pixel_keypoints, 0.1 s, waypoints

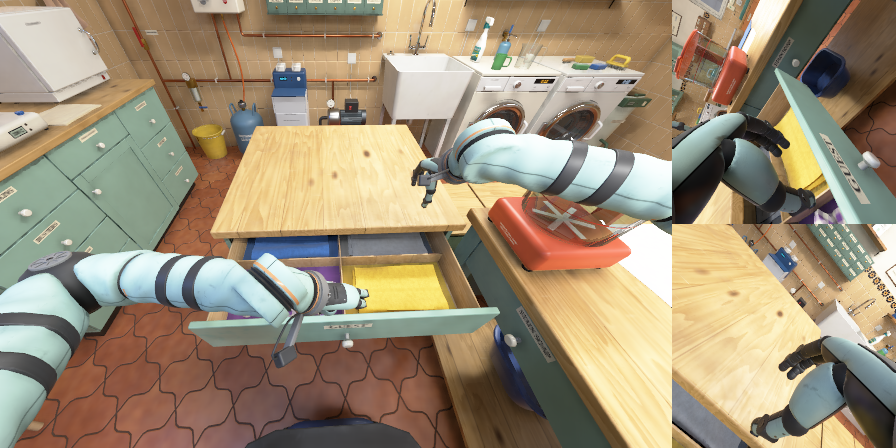R 198 -74 525, -2 60 80, -6 -80 60, 57, tips 12 5 105, 18 74 106, 3 74 105. L 10 164 441, -3 50 87, -98 17 -13, 51, tips 13 -7 104, 18 -71 105, 3 -71 105. Base. Head -3 34. Camera 1284, 1 -68 -73

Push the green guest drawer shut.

R602385500588471496578434504t500500500i500500500m500500500 L517636474495648491527642481t500499500i500502500m500500500 B500500500 E500501
